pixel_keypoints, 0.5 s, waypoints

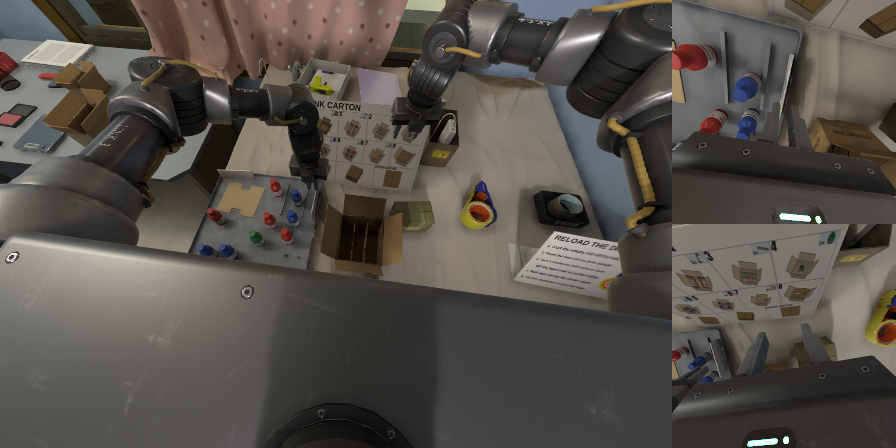R 202 -264 653, 4 17 98, 100 1 -4, 46. L -79 -129 756, 0 42 91, 99 15 -7, 13. Base. Camera 774, 0 -42 -91

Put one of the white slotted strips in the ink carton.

R581321500 L472410515481445514471444514 B500500500
